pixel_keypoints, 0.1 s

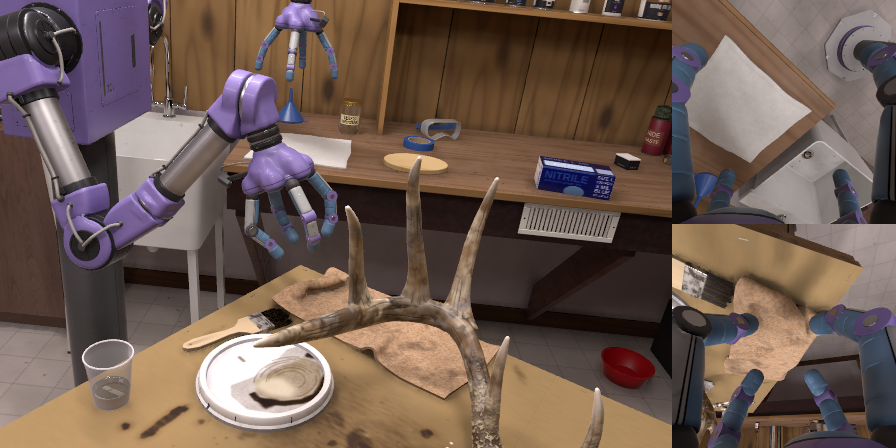R -63 27 1076, 32 91 26, 85 -39 34, 81, tips 0 -50 179, 50 0 179, 0 50 179, -49 0 179. L -113 -445 1676, -9 91 41, -10 40 -91, 195, tips 0 110 179, 110 0 179, 0 -110 179, -110 0 179. Camera 583, 9 -91 -41

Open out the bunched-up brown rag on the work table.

R449434509449540510492508508t500503500i497500500m500496499r502500499 L463203500
